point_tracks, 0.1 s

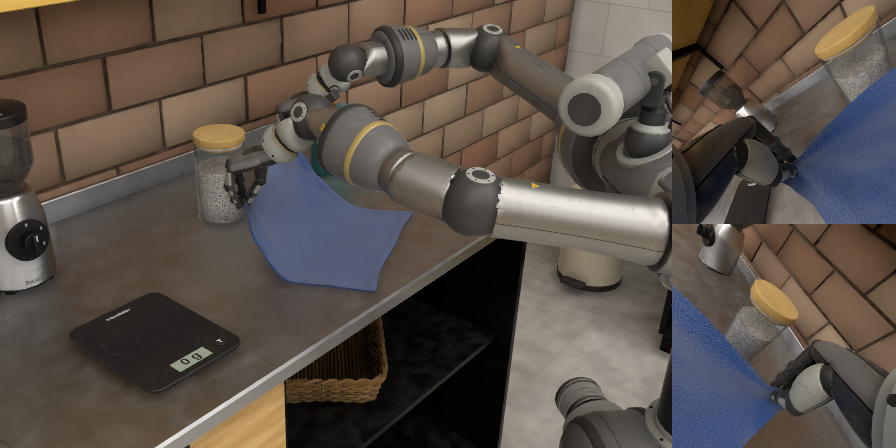R -94 -165 1579, -11 88 46, -97 -20 15, 0, tips 12 29 104, 18 39 105, 3 39 106, -10 38 102, -24 40 92. L -157 -44 1334, -17 87 47, 96 25 -12, 0, tips 12 -31 105, 18 -42 105, 3 -40 105, -11 -38 103, -23 -40 92. Camera 1093, 1 -89 -45
0: (293.0, 83.7, 1.523)
1: (292.9, 142.0, 1.578)
2: (283.3, 140.3, 1.581)
3: (0.012, 0.029, 0.104)
4: (0.018, 0.039, 0.105)
5: (0.003, 0.039, 0.106)
6: (-0.010, 0.038, 0.102)
7: (-0.024, 0.040, 0.092)
10: (250.6, 132.0, 1.277)
11: (247.9, 198.6, 1.332)
12: (236.7, 195.7, 1.335)
13: (0.012, -0.031, 0.105)
14: (0.018, -0.042, 0.105)
15: (0.003, -0.040, 0.105)
16: (-0.011, -0.038, 0.103)
17: (-0.023, -0.040, 0.092)

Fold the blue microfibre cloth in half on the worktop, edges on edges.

0: (292.9, 82.9, 1.523)
1: (292.9, 141.3, 1.577)
2: (283.3, 139.5, 1.580)
3: (0.017, 0.062, 0.086)
4: (0.014, 0.021, 0.094)
5: (0.005, 0.029, 0.100)
7: (-0.023, 0.040, 0.092)
10: (250.5, 130.8, 1.277)
11: (247.4, 197.4, 1.332)
12: (236.2, 194.4, 1.335)
13: (0.017, -0.066, 0.085)
14: (0.014, -0.020, 0.093)
15: (0.005, -0.031, 0.100)
17: (-0.024, -0.040, 0.092)
